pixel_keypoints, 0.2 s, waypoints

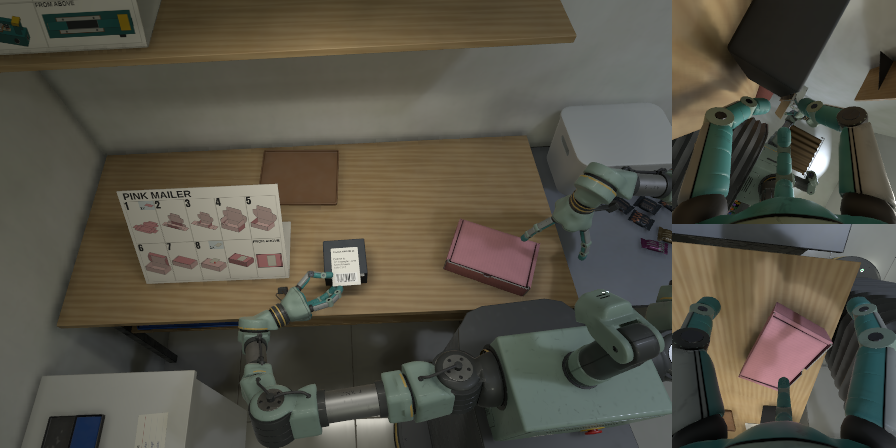R 573 24 1147, 5 47 88, -39 82 -41, 142, tips 0 -82 146, 71 41 147, -71 41 147. L -8 165 1193, 84 -43 33, -45 -89 -3, 37, tips 0 27 146, 23 -13 147, -23 -13 146. Base. Camera 1192, -4 -50 -86

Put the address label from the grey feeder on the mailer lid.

Ri500500500m500500500 L464617505496568505507600505t500500500i501500500m500500500 B500500500
